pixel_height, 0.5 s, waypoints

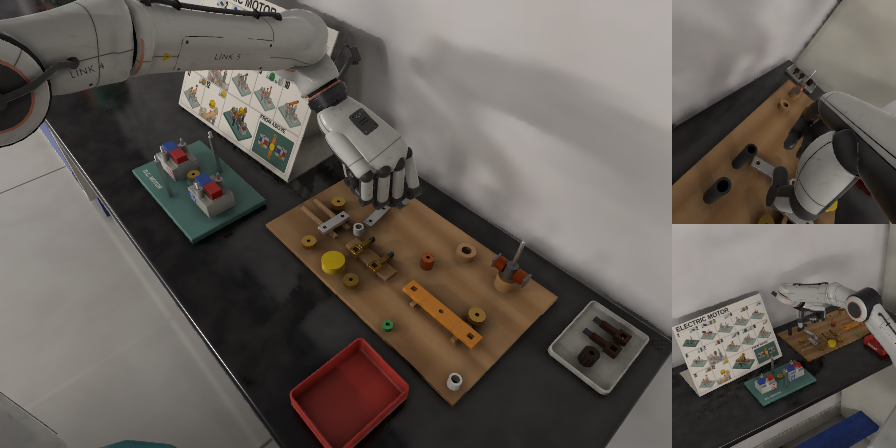R 70 550 578, 6 100 -4, 77 -7 -64, 16, tips 24 40 155, 24 93 157, 9 62 105, -14 57 94, -30 55 85. Base. Camera 606, -1 73 69, 100 1 0

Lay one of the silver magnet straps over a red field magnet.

R377215015500500500493t500504499i500496500m500500499r499500499l500500499 B500500500
